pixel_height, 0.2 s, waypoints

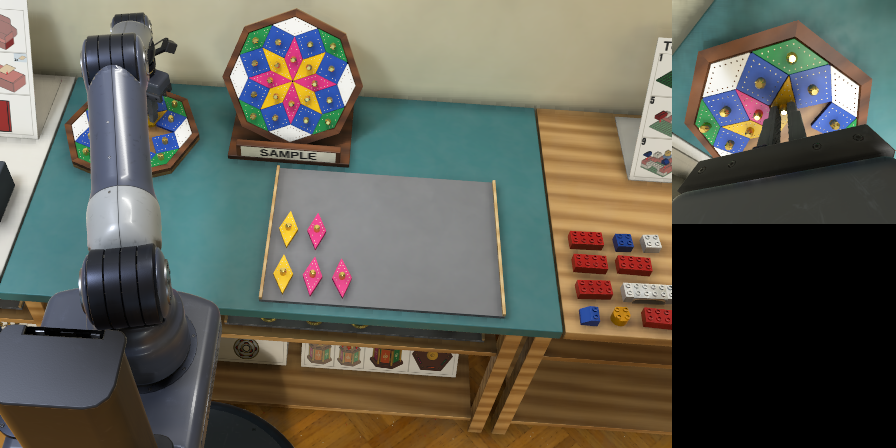R -361 1261 1270, 0 100 0, 92 0 -39, 13. Base. Camera 1296, 3 79 61, 100 -4 0

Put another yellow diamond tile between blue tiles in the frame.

R148113034500500500509 B500500500
